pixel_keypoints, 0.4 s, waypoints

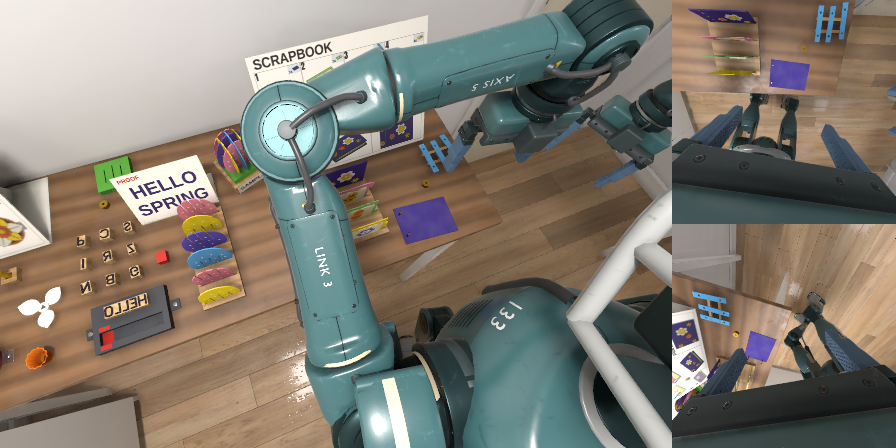R 481 -124 621, -26 43 86, 76 65 -9, 110. L 236 -103 486, -4 36 93, 99 -14 10, 110. Base. Camera 1596, 4 -36 -93

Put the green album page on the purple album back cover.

R736330560672356581711426539 L698317500
